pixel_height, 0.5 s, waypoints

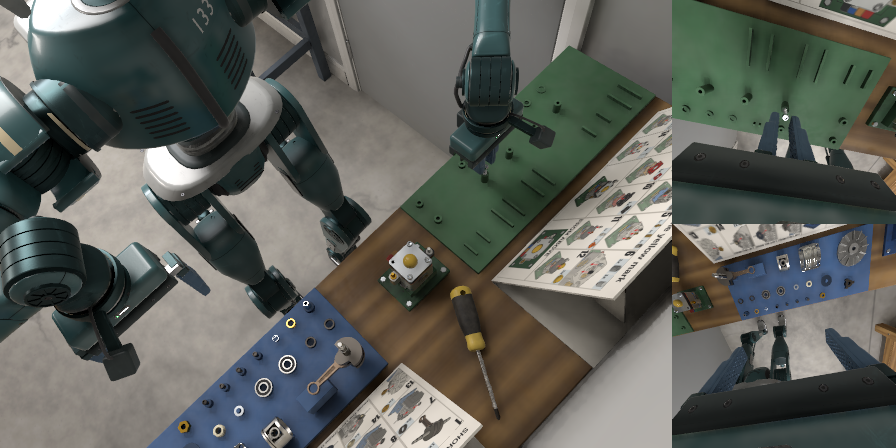R -333 590 162, 0 100 0, -74 0 -67, 110. L 80 820 465, 0 100 0, -73 0 -68, 15. Base. Camera 888, -18 89 41, 98 20 0

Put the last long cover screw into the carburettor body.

R161319297500500500500 L483160068500500500485 B500500500
